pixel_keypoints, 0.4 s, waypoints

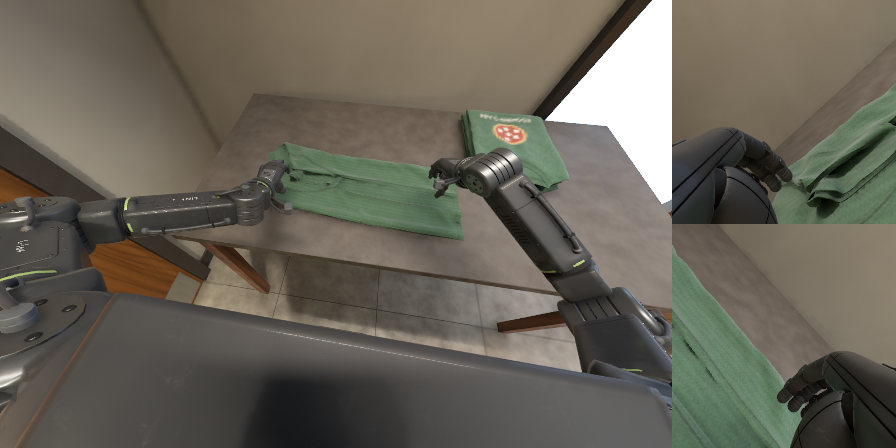R 271 -107 611, 0 42 91, -2 -91 42, 50, tips 13 8 105, 17 70 106, 4 71 105, -10 71 102, -24 73 92. L -150 -127 656, 8 4 100, -14 99 -3, 43, tips 13 -11 105, 18 -67 106, 3 -67 105, -11 -67 102, -23 -68 92. Base. Camera 586, 0 -50 -86

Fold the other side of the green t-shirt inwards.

R619394502600458498595422504t500499500i500501499r499499501l500500500 L439418557451448547454422547t500498500i500503500m500503500r500502500l500502500 B500500500
